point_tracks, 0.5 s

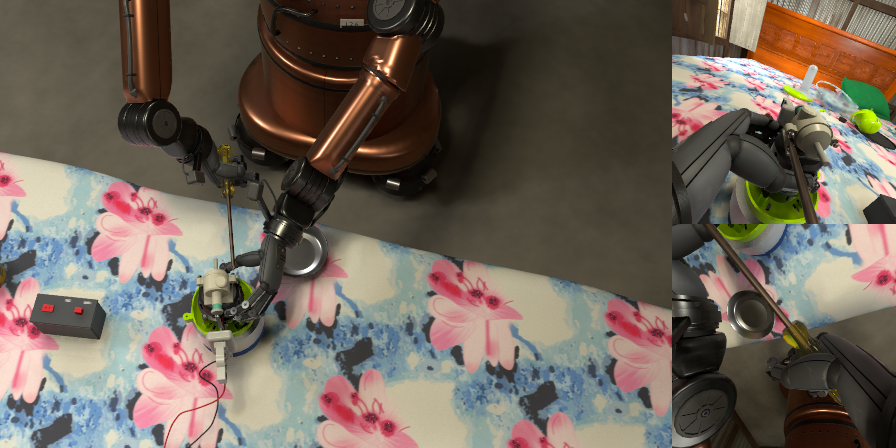R -123 -82 1291, 95 3 31, -29 45 84, 0, tips 29 46 96, 17 34 55, 5 33 55, -7 29 51. L -171 108 1217, -87 47 14, -37 -83 42, 56, tips 12 -4 105, 18 -72 105, 3 -72 105, -10 -76 102. Camera 1273, 1 -45 -89
0: (186.3, 169.2, 1.254)
1: (261.4, 169.8, 1.282)
2: (258.8, 176.0, 1.299)
3: (0.029, 0.046, 0.096)
4: (0.017, 0.034, 0.055)
5: (0.005, 0.033, 0.055)
6: (-0.007, 0.029, 0.051)
10: (291.7, 257.1, 1.200)
11: (217.1, 271.8, 1.233)
12: (232.4, 314.1, 1.201)
13: (0.012, -0.004, 0.105)
14: (0.018, -0.072, 0.105)
15: (0.003, -0.072, 0.105)
16: (-0.010, -0.076, 0.102)

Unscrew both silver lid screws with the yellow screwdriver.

0: (186.5, 174.2, 1.268)
1: (260.7, 165.7, 1.270)
2: (261.2, 172.0, 1.287)
3: (0.029, 0.048, 0.096)
4: (0.018, 0.036, 0.050)
5: (0.006, 0.035, 0.049)
6: (-0.008, 0.033, 0.048)
10: (291.8, 257.1, 1.200)
11: (218.6, 275.8, 1.230)
12: (230.9, 309.8, 1.204)
13: (0.015, -0.036, 0.100)
14: (0.017, -0.051, 0.102)
15: (0.004, -0.061, 0.103)
16: (-0.010, -0.072, 0.103)
